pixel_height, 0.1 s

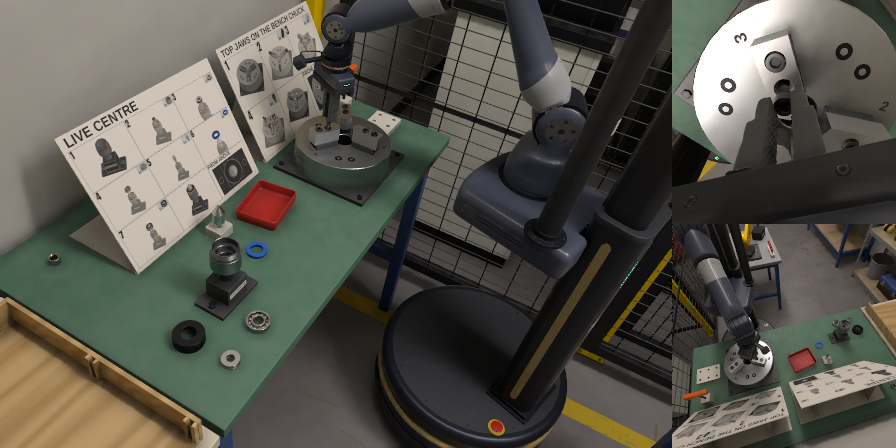R 62 700 1161, 0 100 0, -52 0 86, 14. Base. Camera 863, 7 67 74, 99 -11 0

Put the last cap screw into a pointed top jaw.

R328118150500500500496 B500500500
